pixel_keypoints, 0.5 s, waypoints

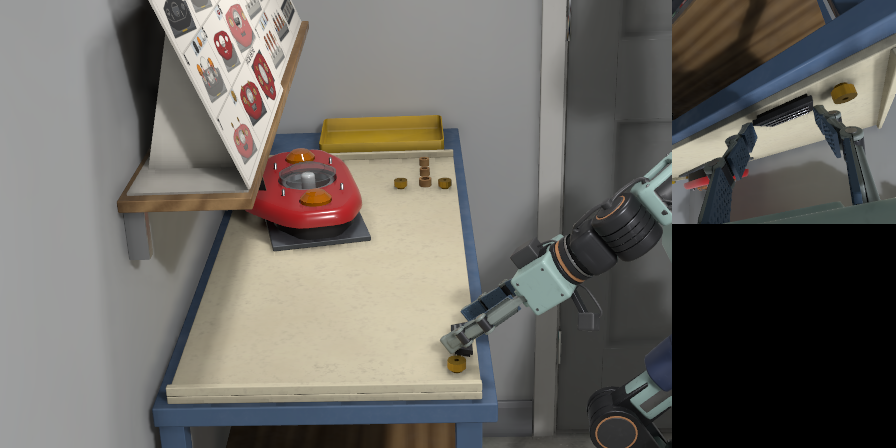R 183 142 1577, -66 49 56, -41 38 -83, 78. Base. Camera 809, -5 -92 -40

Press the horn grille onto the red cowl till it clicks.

R695582497640621494621662500 B500500500
